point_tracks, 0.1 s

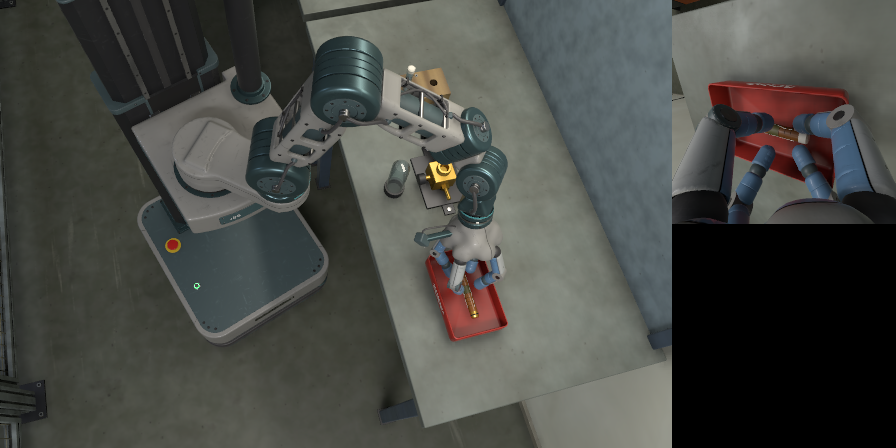R 251 102 1095, 6 71 70, 51 -62 59, 38, tips 0 -29 157, 28 0 156, 0 28 156, -28 0 156. Base. Camera 1079, 5 -36 -93
0: (471.0, 232.5, 1.010)
1: (458.2, 285.7, 1.078)
2: (469.5, 265.5, 1.112)
3: (0.000, -0.029, 0.157)
4: (0.028, 0.000, 0.156)
5: (0.000, 0.028, 0.156)
6: (-0.028, 0.000, 0.156)
base: (0.000, 0.000, 0.000)

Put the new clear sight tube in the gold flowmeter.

0: (471.0, 232.7, 1.010)
1: (457.8, 286.6, 1.076)
2: (469.9, 264.8, 1.113)
3: (0.000, -0.031, 0.157)
4: (0.031, 0.000, 0.158)
5: (0.000, 0.031, 0.157)
6: (-0.031, 0.000, 0.158)
